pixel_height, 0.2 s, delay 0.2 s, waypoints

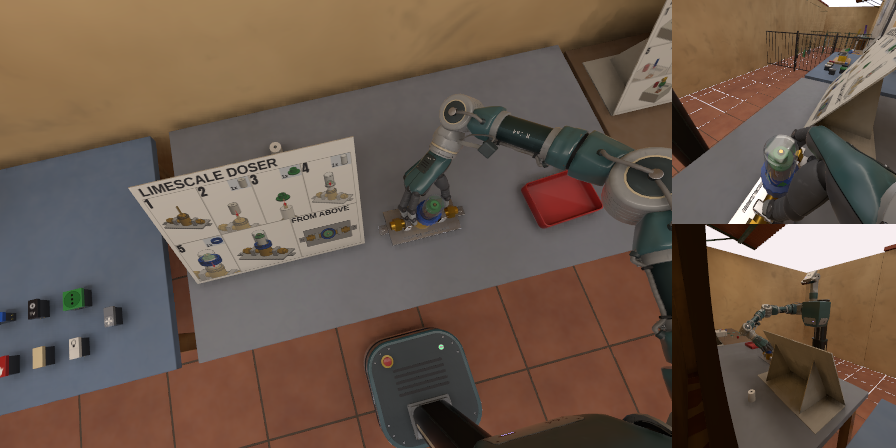R 205 755 244, 24 84 -49, -90 0 -45, 73, tips 15 3 125, 24 91 125, 6 90 126, -10 40 65, -22 39 59. Base. Camera 832, -1 96 27, 100 1 0

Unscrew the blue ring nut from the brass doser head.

R427210078500519500501t500499500i500500500m500500500r500500500l500500500 B500499500
